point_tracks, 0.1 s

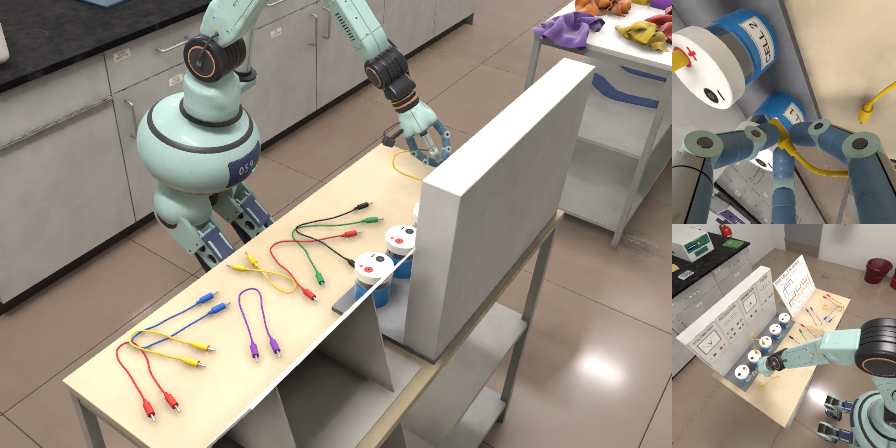R 241 -149 1628, 52 78 34, -2 -39 92, 10, tips 0 -12 144, 11 7 145, -11 6 144. Base. Camera 984, 2 -79 -61
0: (413.7, 116.2, 1.587)
1: (439.4, 161.1, 1.614)
2: (437.5, 157.2, 1.642)
3: (0.000, -0.012, 0.144)
4: (0.011, 0.007, 0.145)
5: (-0.011, 0.006, 0.144)
base: (0.000, 0.000, 0.000)

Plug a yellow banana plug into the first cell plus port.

0: (415.4, 113.1, 1.577)
1: (439.8, 157.4, 1.615)
2: (439.4, 153.9, 1.632)
3: (0.000, -0.011, 0.144)
4: (0.001, 0.006, 0.141)
5: (-0.001, 0.004, 0.140)
